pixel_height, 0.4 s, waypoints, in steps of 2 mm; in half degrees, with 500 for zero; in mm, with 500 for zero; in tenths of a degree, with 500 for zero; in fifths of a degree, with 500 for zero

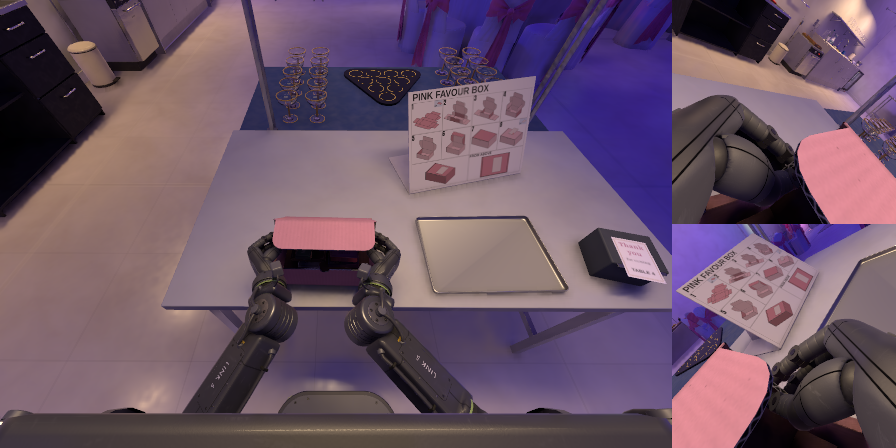R 83 503 338, -36 23 90, 93 9 35, 0, tips 13 35 103, 21 48 106, 3 48 106, -11 46 104, -22 46 91. L -134 502 344, 38 23 90, 92 -9 -37, 0, tips 13 -34 104, 17 -45 106, 4 -46 105, -11 -45 102, -22 -41 91. Base. Head 0 53. Camera 1415, 0 80 60, 100 0 0

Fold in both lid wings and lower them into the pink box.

R369242449498497501499t504522489i496483493m501490495r501493497l499500500 L279241448498503499500t503476489i499519491m500507497r501503498l500500500 B500499500 E503498
